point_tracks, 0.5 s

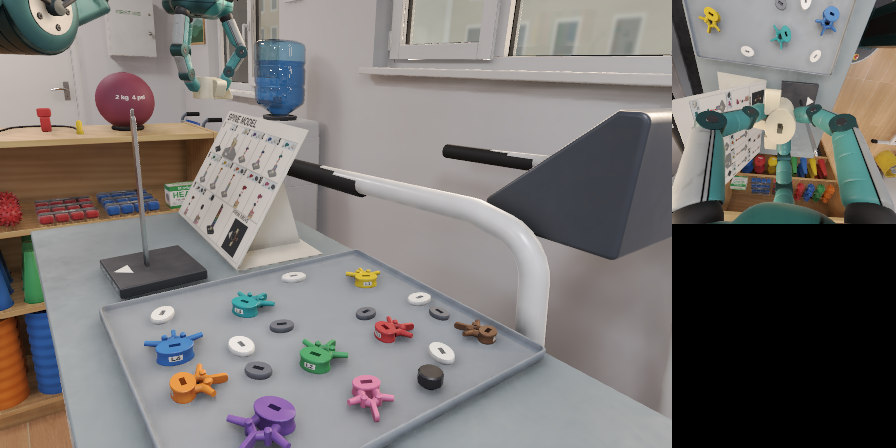R -206 -219 708, -4 95 31, -98 3 -22, 37, tips 0 -30 152, 18 10 152, -26 15 152. Base. Camera 1231, 4 -95 -31
0: (196.5, -5.8, 0.670)
1: (220.1, 81.1, 0.714)
2: (181.5, 79.9, 0.701)
3: (0.000, -0.030, 0.152)
4: (0.018, 0.010, 0.152)
5: (-0.026, 0.015, 0.152)
base: (0.000, 0.000, 0.000)

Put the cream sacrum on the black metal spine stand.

0: (173.8, -4.2, 0.691)
1: (193.2, 80.0, 0.733)
2: (165.3, 79.1, 0.724)
3: (0.000, -0.018, 0.147)
4: (0.007, -0.002, 0.145)
5: (-0.013, 0.004, 0.146)
